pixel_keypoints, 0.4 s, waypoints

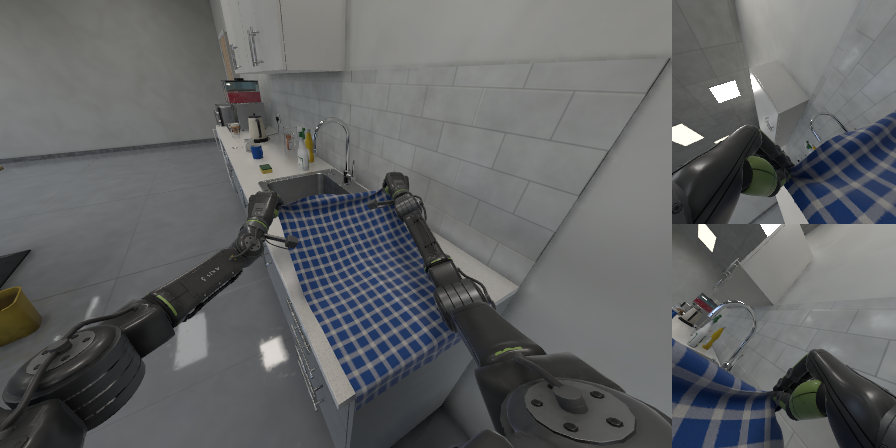R 193 -140 860, -2 3 100, -1 -100 3, 0, tips 19 43 124, 22 53 127, 6 44 124, -13 47 122, -27 49 109. L -179 -61 700, 6 -10 99, -3 99 10, 0, tips 12 -45 123, 22 -50 126, 4 -51 127, -12 -47 122, -28 -49 110. Head -28 33. Camera 525, 0 -84 -55

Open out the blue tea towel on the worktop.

R559426484550441486550433486t502534481i496474488m499493496r500501500l500500500 L427459481442465484442456484t509467480i496522488m501514492r500499500l500500500 E500501
